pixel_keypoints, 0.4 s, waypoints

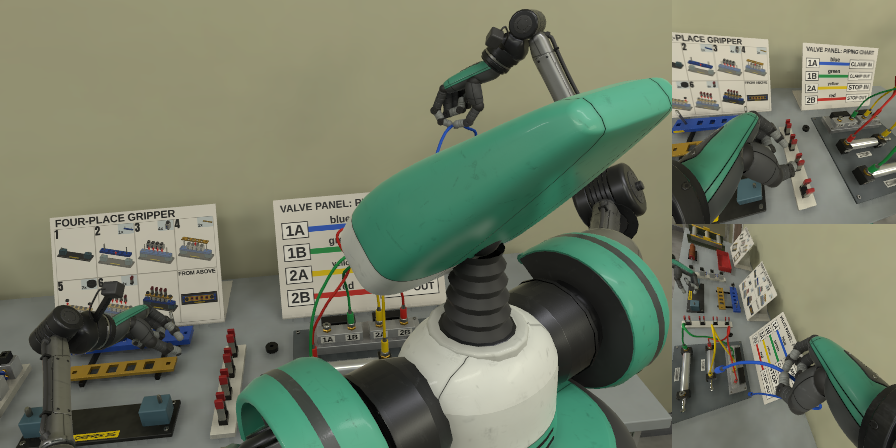R 232 -183 1024, -4 95 32, -81 -22 55, 0, tips 18 44 107, 19 59 108, 6 45 63, -10 43 56, -22 42 51. L -297 220 977, 71 58 41, 15 44 -88, 14, tips 15 -27 124, 15 -67 126, 7 -44 74, -10 -40 66, -22 -39 59. Base. Camera 1673, -6 -89 -45

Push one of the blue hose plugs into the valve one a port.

R543257505543353505535352504t500507495i501493496m500500500r500500500l500500500 L284625500339686498341665503t500500500i501500500m500500500r500500500l500500500 B500500500
